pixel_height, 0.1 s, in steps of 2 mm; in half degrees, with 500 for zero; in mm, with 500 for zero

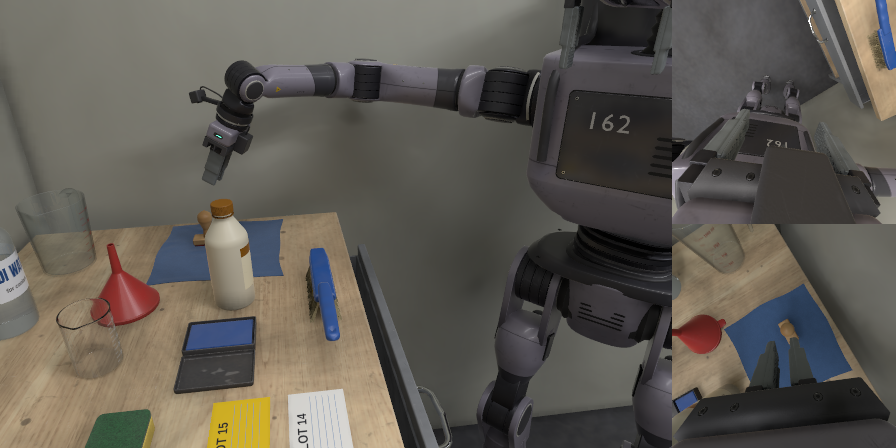R -262 330 930, -44 89 9, 23 1 97, 18. L 346 89 638, 0 100 0, -79 0 62, 94. Camera 1395, -1 44 90, 100 3 0

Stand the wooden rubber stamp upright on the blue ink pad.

R212178528500500500500 L610060653
